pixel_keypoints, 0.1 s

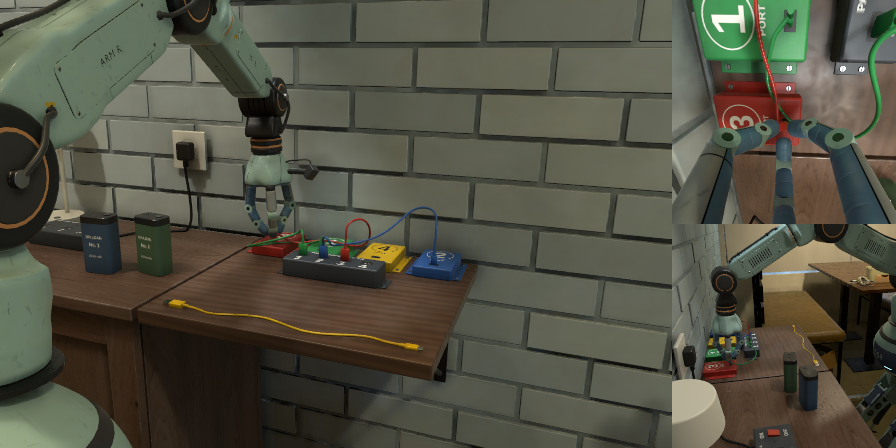R -126 9 1138, 3 96 28, -76 20 -61, 11, tips 0 -14 147, 12 6 146, -12 7 147. Base. Camera 1159, 1 -97 -26

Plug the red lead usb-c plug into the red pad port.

R427417498440505497429509501t500503499i500500500m500500500
